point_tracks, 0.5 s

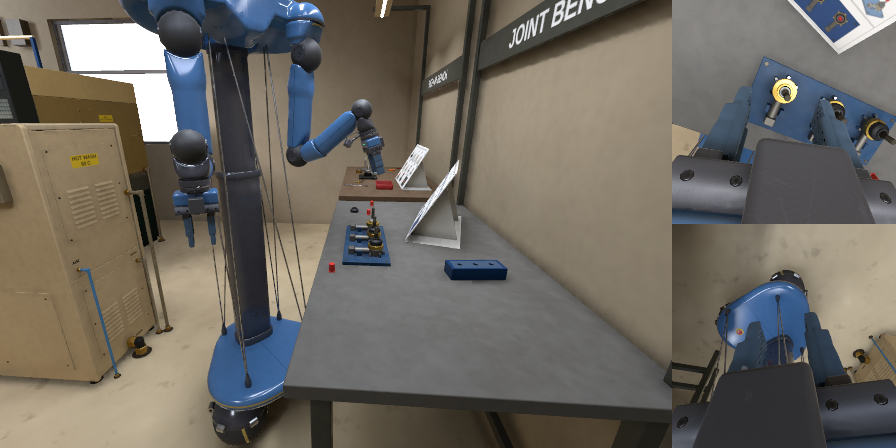R -328 39 761, 0 95 31, -94 11 -33, 38. L 160 -207 1181, 30 90 31, 16 27 -95, 58. Base. Camera 424, 0 -95 -31
0: (194.8, 191.0, 0.723)
1: (214.1, 237.5, 0.770)
2: (188.7, 240.4, 0.751)
10: (368.5, 137.8, 1.143)
11: (380.0, 170.0, 1.144)
12: (374.0, 167.8, 1.218)
base: (0.000, 0.000, 0.000)

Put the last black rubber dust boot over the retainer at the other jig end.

0: (194.6, 191.0, 0.723)
1: (213.9, 237.4, 0.771)
2: (188.5, 240.4, 0.751)
10: (376.1, 144.5, 1.239)
11: (385.8, 174.6, 1.255)
12: (373.8, 172.2, 1.318)
